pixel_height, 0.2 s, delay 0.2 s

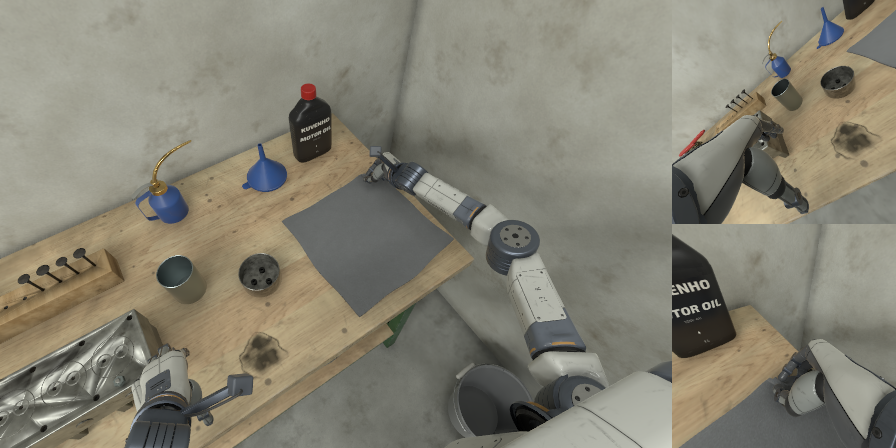R 96 778 663, -54 82 18, 33 1 94, 0, tips 17 36 121, 17 56 122, 6 43 69, -10 40 61, -21 39 55. L -233 640 95, 0 100 0, 55 0 -83, 96, tips 15 12 123, 21 -106 124, 4 -106 125, -13 -107 122, -28 -104 102. Camera 790, 0 84 54, 100 0 0

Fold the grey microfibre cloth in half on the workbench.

R367178011500500500500t500507500i501494500m500500495r500501496l500501497 L193384151
